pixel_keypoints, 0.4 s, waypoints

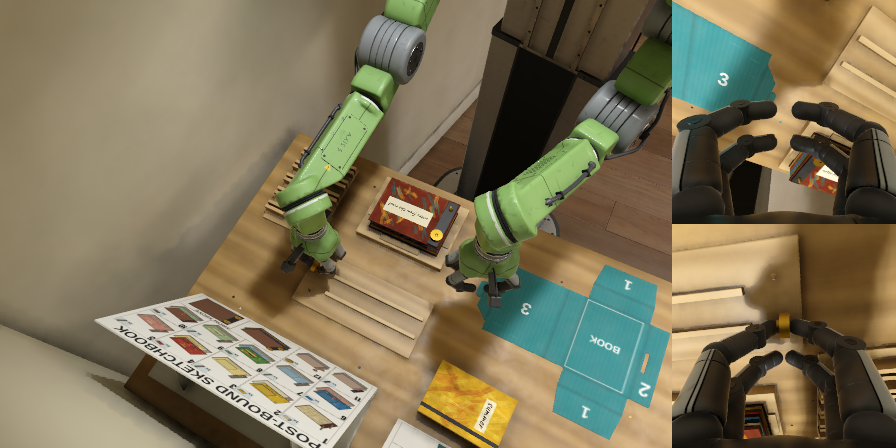R -31 73 1069, 9 45 89, -83 -47 32, 8, tips 18 -12 147, 18 12 146, -18 9 145, -18 -9 145. L 258 103 932, 10 45 89, -99 -2 12, 12, tips 18 14 131, 18 -14 131, -18 -14 131, -18 14 131. Base. Camera 1014, -9 -45 -89

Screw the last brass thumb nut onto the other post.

R497500507507542507499535505t500503499i500495499m500499499r500501499 L651543500633582500648583500t500500500i500500500m500500500r500500500 B500500500
